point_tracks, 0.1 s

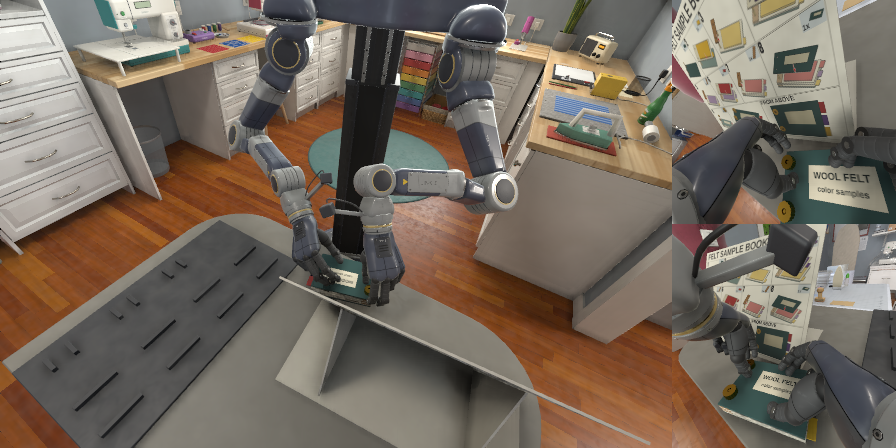R 0 103 698, 61 71 35, -21 57 -79, 48, tips 15 14 125, 24 77 125, 6 77 126, -10 40 66, -22 39 59. L 75 143 665, -8 72 69, -25 -68 69, 36, tips 15 -21 125, 24 -72 125, 6 -72 125, -10 -40 66, -21 -39 60. Base. Camera 597, 7 -72 -69
0: (300.9, 231.6, 0.656)
1: (337.8, 258.0, 0.725)
2: (331.6, 278.4, 0.671)
3: (0.015, 0.014, 0.125)
4: (0.024, 0.077, 0.125)
5: (0.006, 0.077, 0.126)
6: (-0.010, 0.040, 0.066)
7: (-0.022, 0.039, 0.059)
10: (378.4, 252.3, 0.583)
11: (364.8, 277.8, 0.685)
12: (373.2, 299.0, 0.646)
13: (0.015, -0.021, 0.125)
14: (0.024, -0.072, 0.125)
15: (0.006, -0.072, 0.125)
16: (-0.010, -0.040, 0.066)
17: (-0.021, -0.039, 0.060)
base: (0.000, 0.000, 0.000)

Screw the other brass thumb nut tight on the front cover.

0: (301.6, 233.8, 0.661)
1: (337.6, 260.1, 0.730)
2: (331.6, 280.3, 0.677)
3: (0.012, 0.015, 0.125)
5: (0.006, 0.076, 0.126)
6: (-0.010, 0.041, 0.066)
7: (-0.021, 0.039, 0.059)
10: (378.6, 252.6, 0.583)
11: (366.1, 280.9, 0.679)
12: (372.1, 296.1, 0.651)
13: (0.015, -0.033, 0.125)
14: (0.024, -0.063, 0.125)
15: (0.006, -0.063, 0.125)
16: (-0.010, -0.041, 0.065)
